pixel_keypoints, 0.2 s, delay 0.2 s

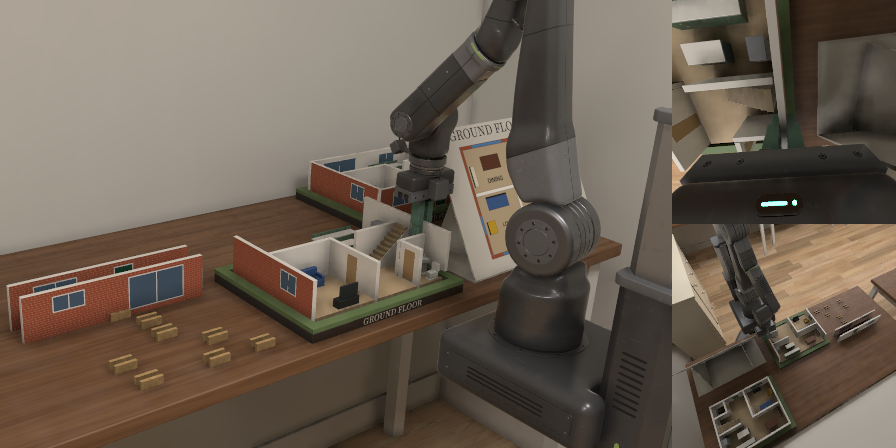R 160 14 1624, -6 93 35, 77 -18 62, 8. Base. Camera 1460, 6 -94 -35

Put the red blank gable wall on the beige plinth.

R589421500578511502585509499 B500500500
